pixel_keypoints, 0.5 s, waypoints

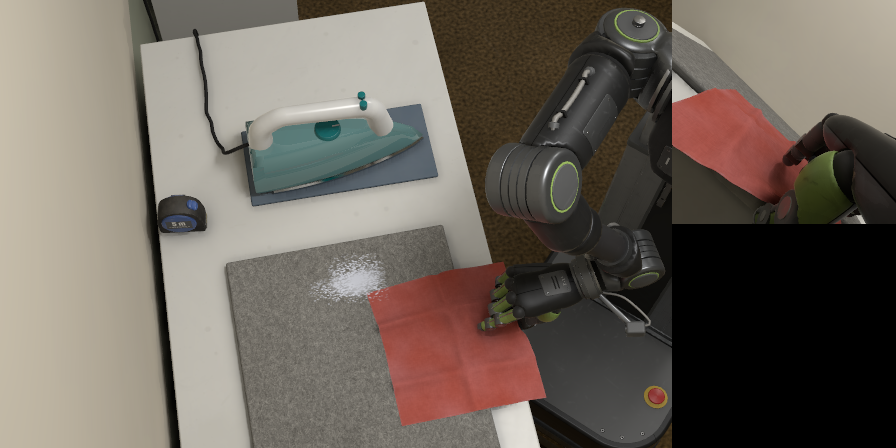R 244 148 1539, -49 49 72, -84 -6 -54, 32, tips 16 17 114, 17 81 113, 6 50 71, -12 46 63, -26 44 58. Camera 1459, -3 -45 -89

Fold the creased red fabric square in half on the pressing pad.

R709590490678644493647646494t500500500i499502500r500500500l500500500
